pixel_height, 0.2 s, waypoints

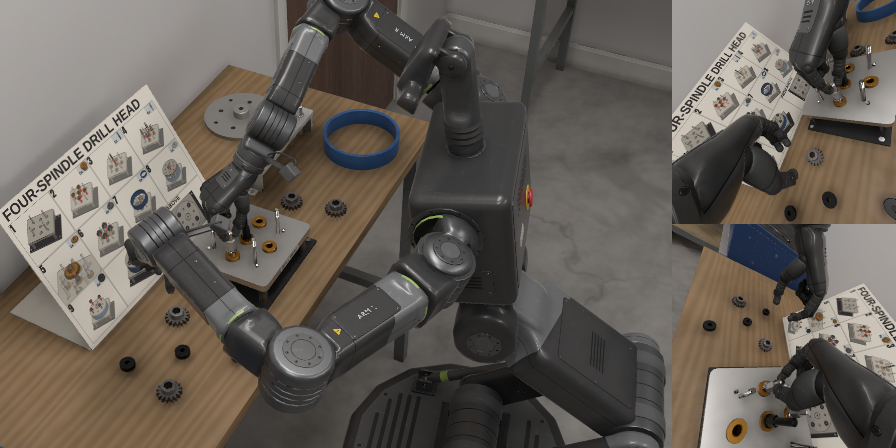R -198 1266 1324, -1 100 -1, -86 -1 -51, 0, tips 15 35 124, 16 55 126, 7 45 62, -10 43 56, -22 42 51. L -294 1248 1198, 0 100 0, 37 0 -93, 34, tips 15 -22 124, 24 -71 125, 6 -71 125, -10 -40 66, -21 -39 60. Camera 1391, 0 68 73, 100 0 0

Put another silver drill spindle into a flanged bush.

R228234120500500500501t502512496i502488495m500500500r500500500l500500500 L166276142500500500501t500500500i500500500m500500500r500500500l500500500
